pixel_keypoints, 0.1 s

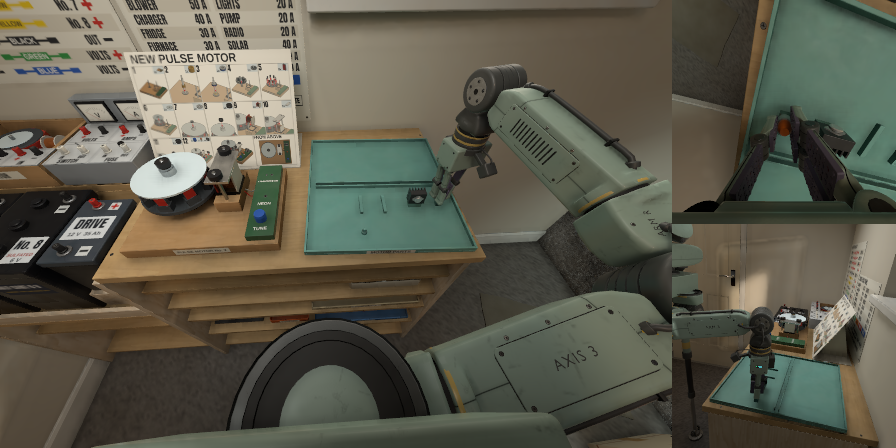R 268 -77 597, 0 62 78, -95 24 -20, 15. Base. Head -3 52. Camera 466, 0 -62 -78

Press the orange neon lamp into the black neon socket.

R630375451614439458604442460 B500500500 E501499
